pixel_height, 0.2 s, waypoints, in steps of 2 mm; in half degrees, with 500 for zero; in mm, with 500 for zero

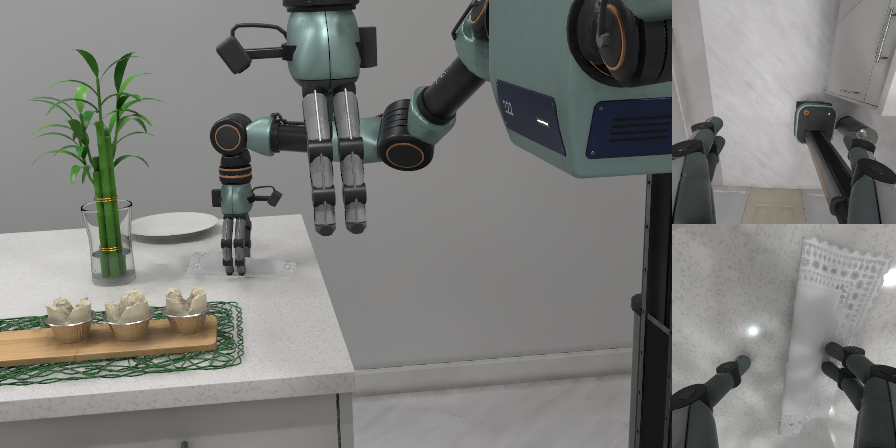R -196 489 1652, 0 100 1, -10 1 -100, 79, tips 0 -46 145, 12 52 146, -12 49 146. L -12 166 739, 0 100 0, -12 0 99, 126, tips 0 75 145, 12 -74 147, -12 -74 147. Camera 1415, -1 25 97, 100 4 0

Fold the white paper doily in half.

R240258463500500500494t500499500i500493501m500492501 L328193625
